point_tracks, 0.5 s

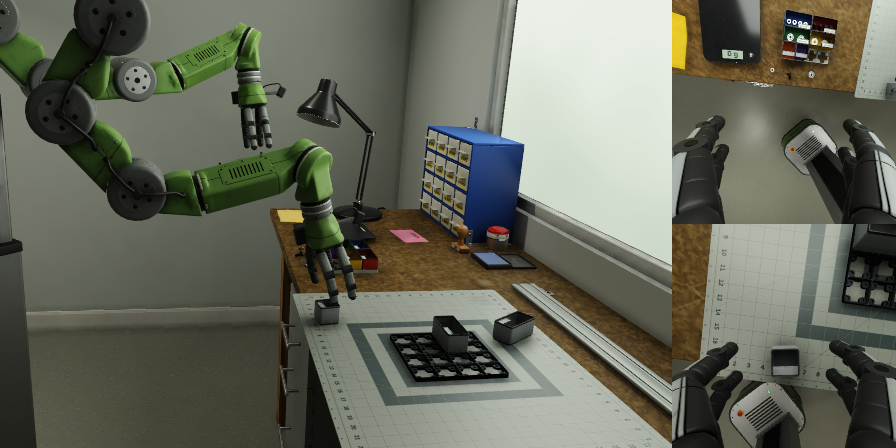R -7 122 1250, 18 93 33, 34 26 -91, 101, tips 19 -59 147, 18 59 147, -18 58 147, -18 -58 146. L -202 -207 1607, 10 98 17, 26 14 -96, 126, tips 18 74 147, 18 -74 147, -18 -74 147, -18 74 147. Camera 528, 5 -96 -26
0: (319.9, 228.4, 1.211)
1: (321.6, 273.9, 1.305)
2: (341.9, 294.9, 1.195)
3: (0.019, -0.059, 0.147)
4: (0.018, 0.059, 0.147)
5: (-0.018, 0.058, 0.147)
6: (-0.018, -0.058, 0.146)
10: (250.3, 94.7, 1.586)
11: (260.3, 142.8, 1.537)
12: (252.6, 141.7, 1.677)
13: (0.018, 0.074, 0.147)
14: (0.018, -0.074, 0.147)
15: (-0.018, -0.074, 0.147)
16: (-0.018, 0.074, 0.147)

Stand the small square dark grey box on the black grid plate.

0: (313.8, 251.8, 1.216)
1: (319.2, 297.8, 1.297)
2: (333.4, 314.8, 1.217)
3: (0.019, -0.044, 0.147)
4: (0.018, 0.041, 0.146)
5: (-0.018, 0.040, 0.146)
6: (-0.018, -0.039, 0.146)
10: (250.2, 94.7, 1.586)
11: (260.3, 142.8, 1.537)
12: (252.6, 141.7, 1.677)
